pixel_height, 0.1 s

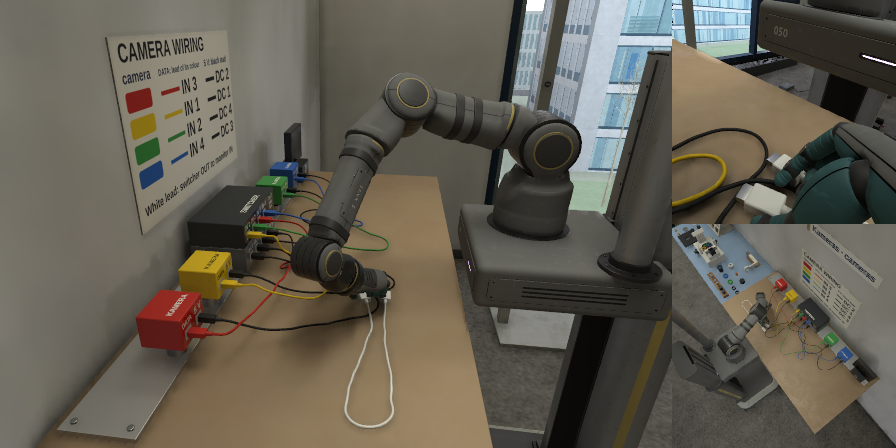R 59 479 746, -9 82 57, 99 0 15, 18, tips 13 18 105, 13 61 106, 5 37 62. Base. Camera 495, 0 41 91, 100 -1 0

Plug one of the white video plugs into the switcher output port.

R364296010500500500499t500500499i500500500m500500500 B500500500
